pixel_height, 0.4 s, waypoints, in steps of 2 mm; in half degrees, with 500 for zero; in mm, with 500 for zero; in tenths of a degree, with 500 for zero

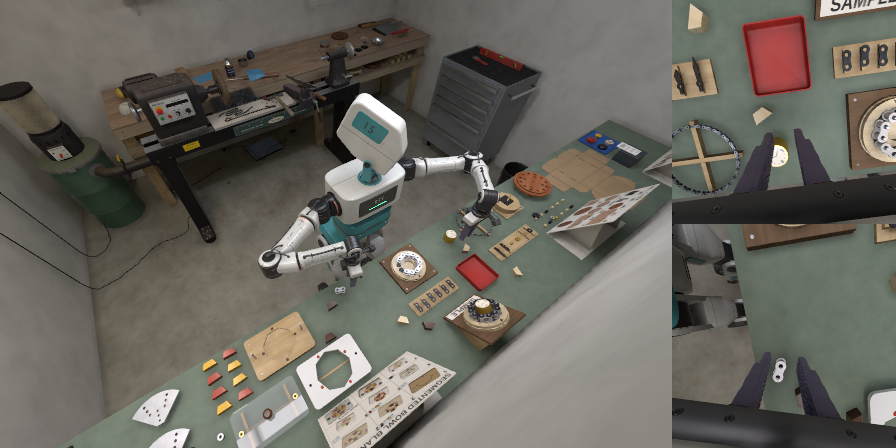R 54 1136 576, 0 100 0, 27 0 -96, 40. L 588 1088 772, -1 100 0, -84 -1 -55, 32. Base. Camera 2095, -1 79 61, 100 1 0

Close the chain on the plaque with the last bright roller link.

R340284464500509501500 L464235503500500500500 B500500500
